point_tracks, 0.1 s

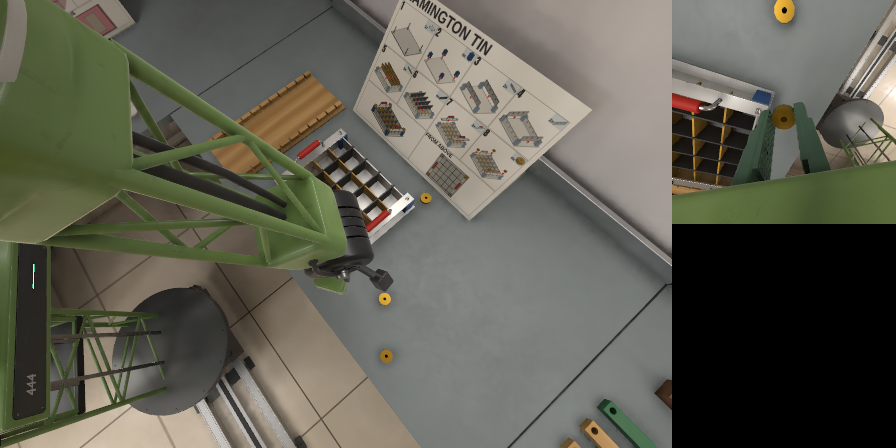R 12 89 605, 7 31 95, -28 92 -28, 24. Base. Camera 1556, -7 -31 -95
0: (337.3, 255.1, 0.491)
1: (344.2, 257.4, 0.611)
2: (338.2, 278.4, 0.599)
base: (0.000, 0.000, 0.000)

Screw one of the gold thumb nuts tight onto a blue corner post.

0: (338.7, 240.2, 0.500)
1: (343.2, 247.1, 0.619)
2: (341.3, 263.9, 0.609)
